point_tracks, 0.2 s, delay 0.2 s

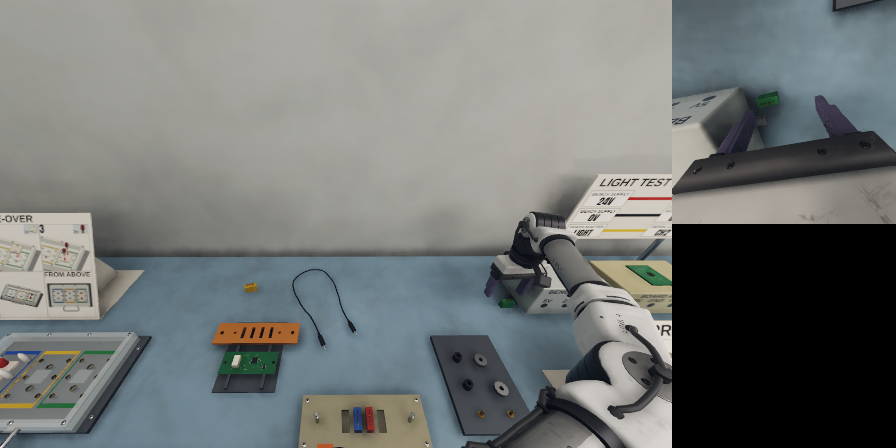R 479 191 675, 1 82 57, -100 4 -3, 83. Base. Camera 608, 0 -82 -57
0: (521.9, 259.0, 0.607)
1: (521.2, 289.3, 0.677)
2: (485.8, 291.0, 0.673)
base: (0.000, 0.000, 0.000)

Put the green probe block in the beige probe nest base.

0: (520.5, 265.7, 0.619)
1: (519.7, 294.5, 0.690)
2: (485.4, 296.7, 0.685)
